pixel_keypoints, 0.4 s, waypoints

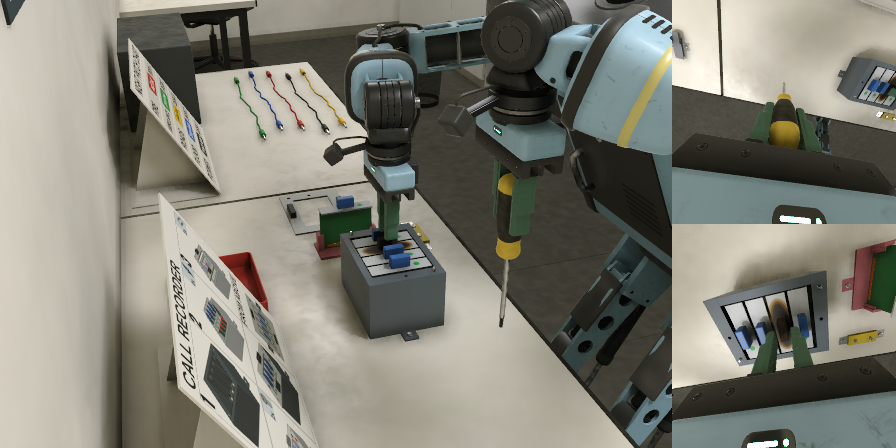R 84 6 1167, 3 88 48, -26 -46 85, 20. L 197 -9 817, 4 88 48, -26 -45 85, 29. Base. Camera 702, -4 -88 -48

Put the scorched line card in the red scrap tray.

R550421508555531507547514507 L681337500669481485677493515 B500500500
